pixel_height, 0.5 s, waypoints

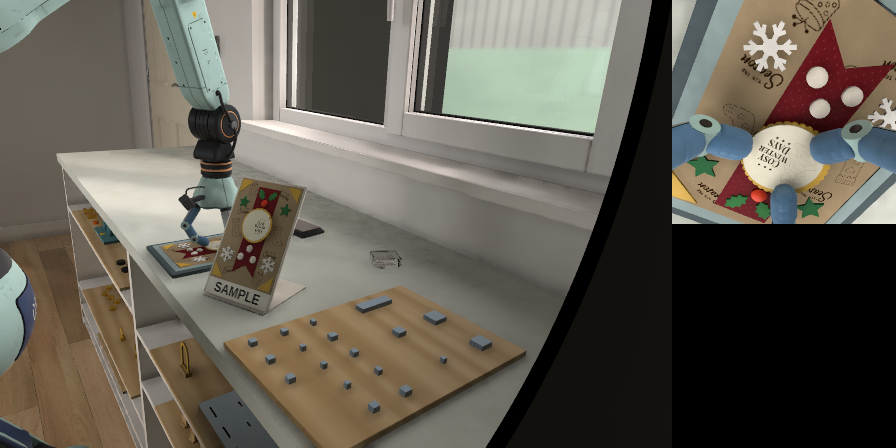R -227 360 927, 0 100 0, -58 0 81, 40, tips 0 -30 132, 23 13 131, -23 13 131. Base. Camera 373, 1 31 95, 100 -4 0

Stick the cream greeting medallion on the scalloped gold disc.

R218246013500500500514t500496503i508504503m492505504 B500500500
